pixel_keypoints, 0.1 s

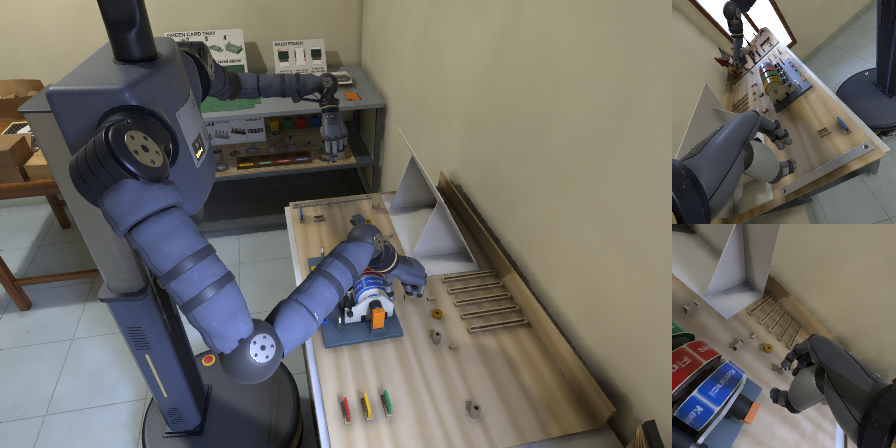R 155 161 994, 1 79 61, 96 -18 22, 22, tips 15 21 124, 15 72 125, 6 44 74, -10 40 66, -21 39 59. L -20 -219 1389, 1 79 62, -20 -60 77, 21, tips 15 -29 125, 24 -65 126, 6 -65 126, -10 -40 66, -21 -39 60. Base. Camera 891, -1 -79 -62

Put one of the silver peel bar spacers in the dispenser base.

R587558499572620496589610502t500500500i500500500m500500500r500500500l500500500 L492346500492394498494401503t500500500i500500500m500500500r500500500l500499499 B500500500
